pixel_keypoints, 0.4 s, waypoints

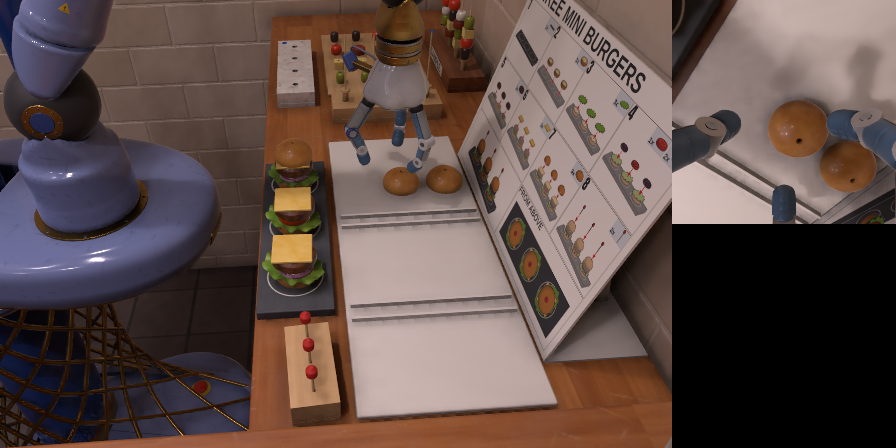R 83 -107 841, 1 76 65, 97 -15 17, 66, tips 0 -41 147, 35 20 147, -35 20 147. Base. Camera 1435, -2 -76 -65

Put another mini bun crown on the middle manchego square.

R570288506537403507594392504t500501500i500500500m499501500 B500500500
